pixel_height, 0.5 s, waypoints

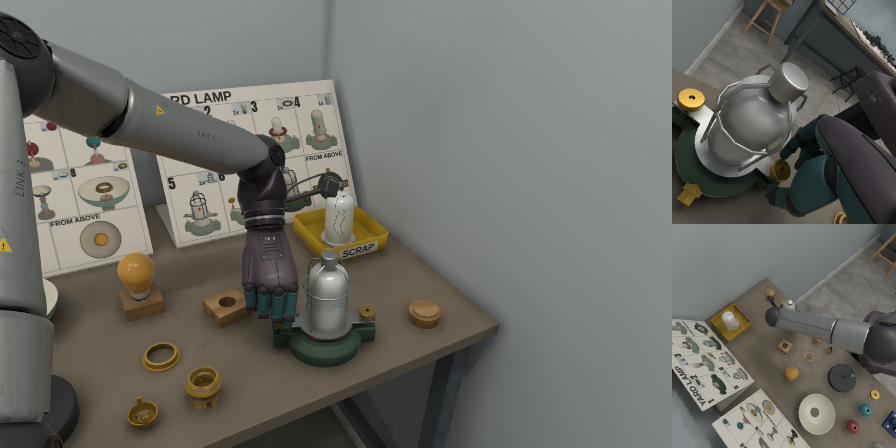R -52 504 577, 0 100 0, 26 0 -97, 20, tips 15 22 125, 15 72 125, 6 43 74, -10 40 66, -22 39 60. Camera 558, 3 50 86, 100 -6 0

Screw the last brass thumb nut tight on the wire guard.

R281314058500500500501t500500500i500500500m500500499r500500500l500500500
